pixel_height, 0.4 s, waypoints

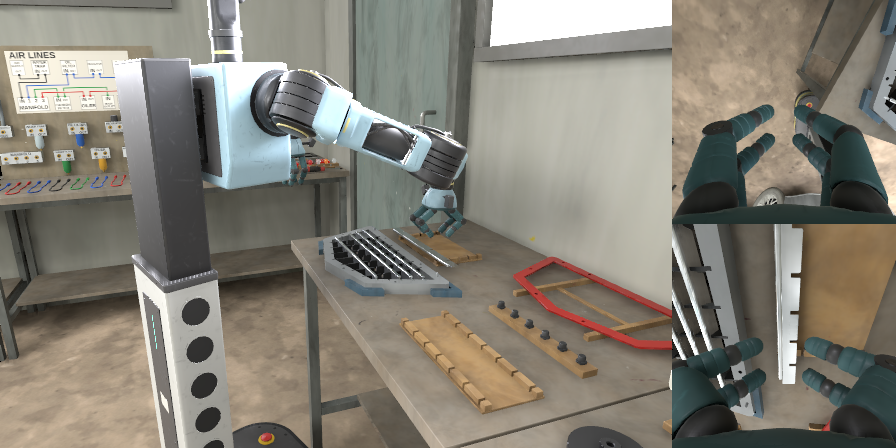R 254 402 1187, -8 100 -3, 94 9 32, 36, tips 19 -26 110, 19 26 111, -19 26 111, -19 -26 111. L -144 303 1490, 0 100 0, 62 0 -79, 20, tips 18 18 131, 19 -18 131, -19 -18 131, -19 18 131. Base. Camera 467, -1 29 96, 100 2 0

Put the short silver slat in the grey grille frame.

R432257006500500500501t500500500i500500499m500500500r500500499 L292179163500500500499t500500500i500500500m500500500r500500500 B500500500
